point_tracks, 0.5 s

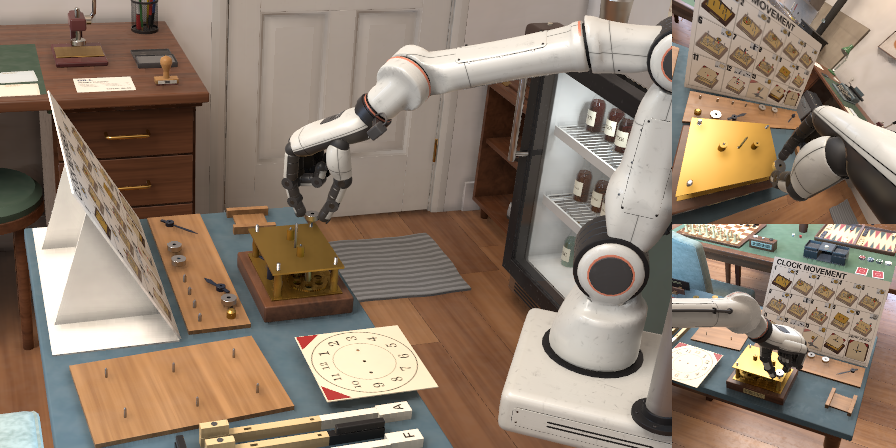R -40 -26 1822, -9 89 45, -94 -22 24, 9, tips 21 45 177, 22 88 178, 9 62 94, -14 59 84, -31 57 76. Base. Camera 913, 7 -89 -45
0: (317.9, 143.4, 1.768)
1: (319.8, 209.8, 1.819)
2: (303.9, 206.0, 1.826)
3: (0.021, 0.045, 0.177)
4: (0.022, 0.088, 0.178)
5: (0.009, 0.062, 0.094)
6: (-0.014, 0.059, 0.084)
7: (-0.031, 0.057, 0.076)
base: (0.000, 0.000, 0.000)

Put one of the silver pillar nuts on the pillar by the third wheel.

0: (317.8, 144.7, 1.769)
1: (317.2, 210.4, 1.821)
2: (306.2, 207.8, 1.826)
3: (0.021, 0.049, 0.176)
4: (0.022, 0.083, 0.177)
5: (0.009, 0.062, 0.095)
6: (-0.015, 0.059, 0.084)
7: (-0.030, 0.058, 0.076)
